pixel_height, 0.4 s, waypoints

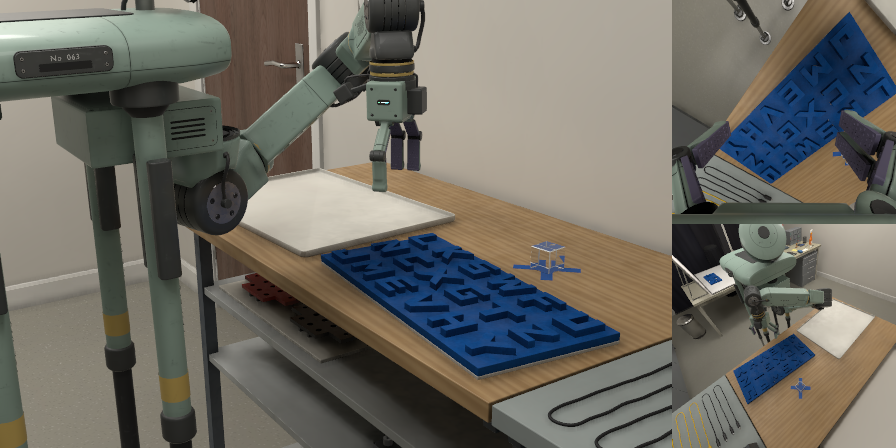R 77 323 1231, 1 100 -1, 34 0 94, 120. Base. Camera 517, -1 30 95, 100 2 0

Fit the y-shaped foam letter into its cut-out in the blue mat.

R389176197501500501500 B500500500
